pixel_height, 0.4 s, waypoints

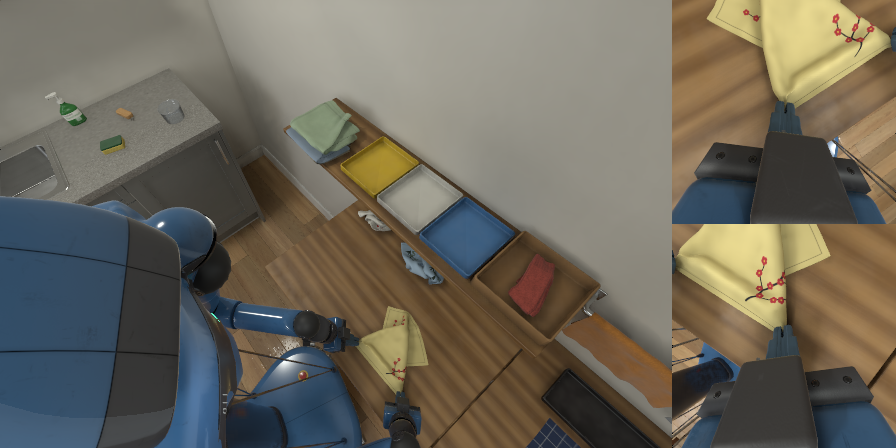R 94 1113 91, 8 83 54, 99 1 -16, 2. L -39 1112 255, 55 83 -3, -4 0 -100, 2. Base. Camera 1138, -7 84 54, 100 9 0

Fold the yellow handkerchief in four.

R399398024499500500498 L352341024500500501498 B500500500
